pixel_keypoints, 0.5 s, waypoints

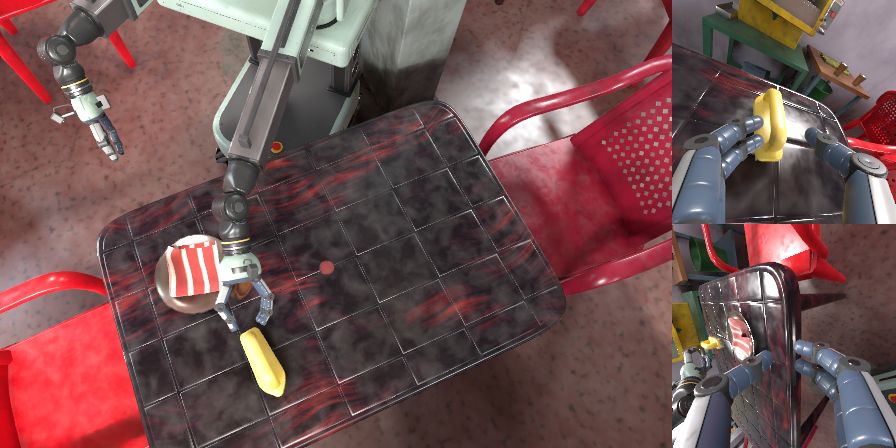R -537 -172 1140, 27 82 51, -31 -42 85, 22, tips 0 -20 146, 12 19 147, -12 19 147. L -190 207 1012, 13 99 10, -86 16 -49, 45, tips 0 32 145, 12 -30 147, -12 -30 147. Camera 1860, 0 -34 -94

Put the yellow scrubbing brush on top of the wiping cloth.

R252322500278397497279388503t500500500i500501500m500500500 L408599520401685518431671521t500500500i500499500m500499500
